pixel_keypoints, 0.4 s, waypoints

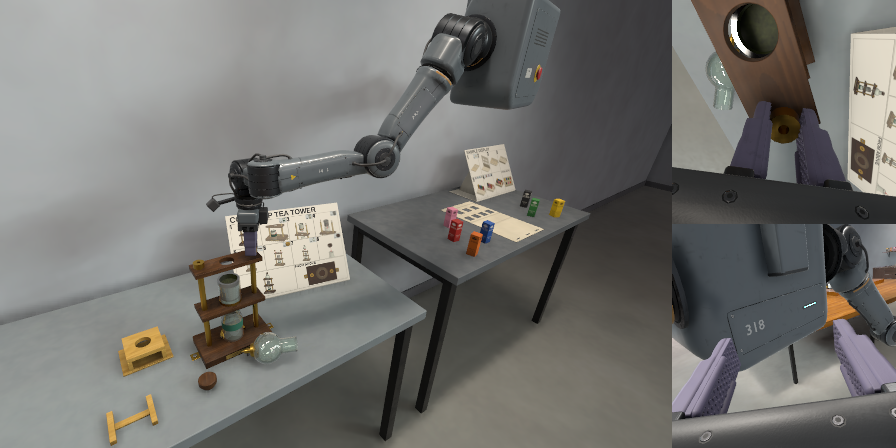R 398 -559 1245, 10 34 -94, -99 -4 -12, 81. L -228 65 926, -6 90 42, -11 -43 90, 24. Base. Camera 757, 5 -90 -42

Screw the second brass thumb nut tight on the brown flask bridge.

R596273500 L413473500423528500407539500 B500500500
